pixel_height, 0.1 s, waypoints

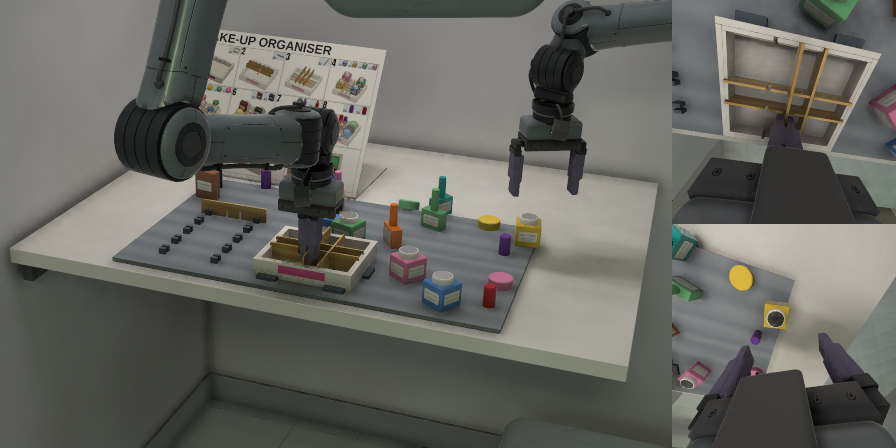R 375 642 1648, 0 100 0, 99 0 14, 94. L -22 717 1523, 0 100 0, 95 0 -33, 2. Base. Camera 767, 1 40 92, 100 -3 0

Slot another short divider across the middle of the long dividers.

R543185126 L309255041500499500498 B500500500
